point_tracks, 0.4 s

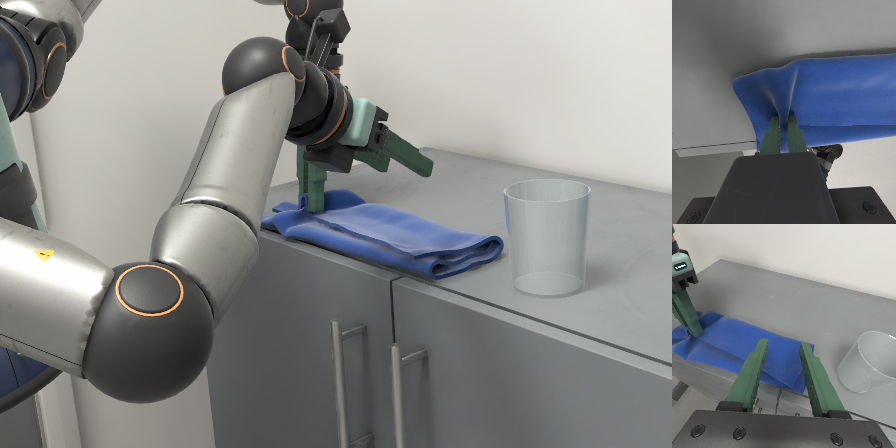R 64 -61 1046, 54 26 80, 80 13 -58, 40. L -29 -29 1246, -2 97 23, 60 19 -78, 8. Camera 1165, -7 -95 -29
0: (333.8, 121.6, 0.950)
1: (374.4, 159.4, 1.064)
2: (424.9, 164.9, 1.029)
10: (311.5, 97.3, 1.219)
11: (317.2, 201.0, 1.235)
12: (303.4, 196.8, 1.257)

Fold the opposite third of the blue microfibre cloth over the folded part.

0: (334.1, 121.7, 0.950)
1: (374.7, 159.5, 1.064)
2: (425.2, 165.0, 1.029)
10: (309.9, 91.2, 1.218)
11: (318.2, 195.9, 1.229)
12: (299.2, 190.5, 1.259)
